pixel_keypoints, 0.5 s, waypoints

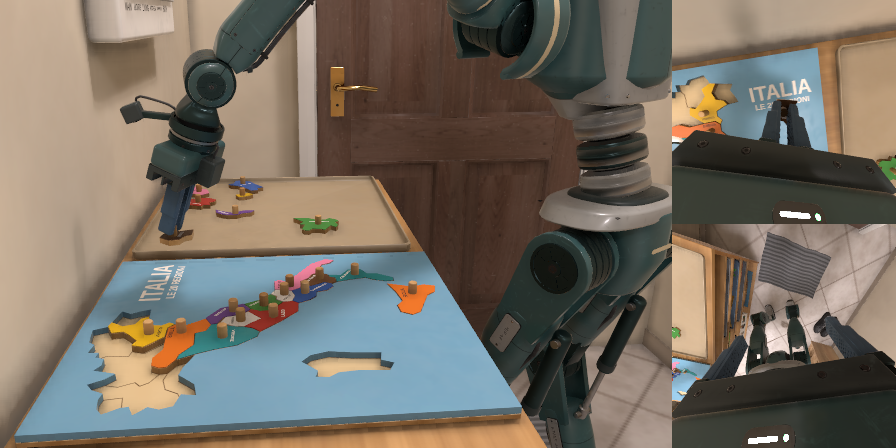R 370 -413 1364, 0 95 32, 81 -19 55, 110. L -227 -2 847, -33 86 40, 29 -31 91, 10. Base. Camera 375, 0 -95 -32

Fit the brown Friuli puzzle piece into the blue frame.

R669140500 L318421396302544396292553404 B500500500
